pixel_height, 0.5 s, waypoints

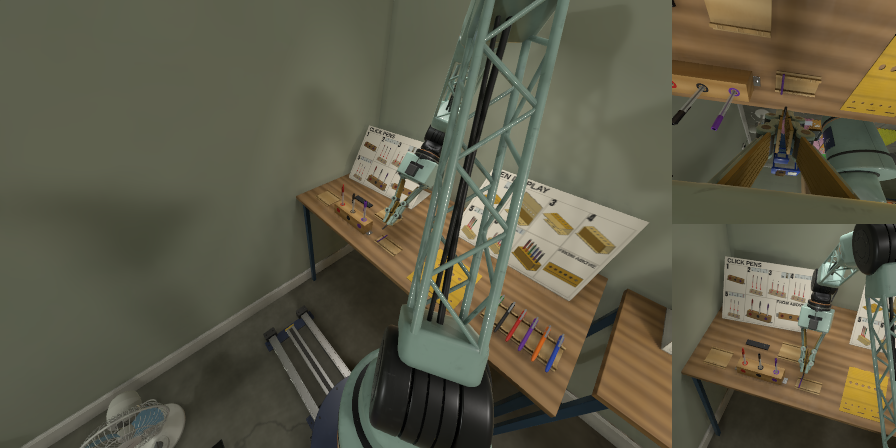R 207 558 648, -45 82 -37, 63 0 -78, 4. Camera 684, 0 67 74, 100 0 0

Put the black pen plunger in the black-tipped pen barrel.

R382198199531500461496
